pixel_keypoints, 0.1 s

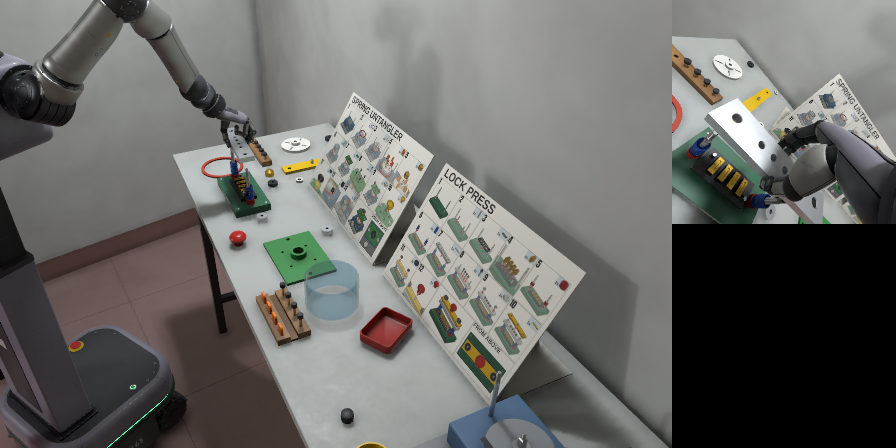R -264 -222 1590, 2 82 57, 93 -22 29, 35, tips 12 14 104, 20 61 105, 5 61 105, -8 36 47. Base. Camera 887, -2 -82 -57

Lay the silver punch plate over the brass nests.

R396324508395387509408383507t501521495i499489498m500490497r500500500 B500500500
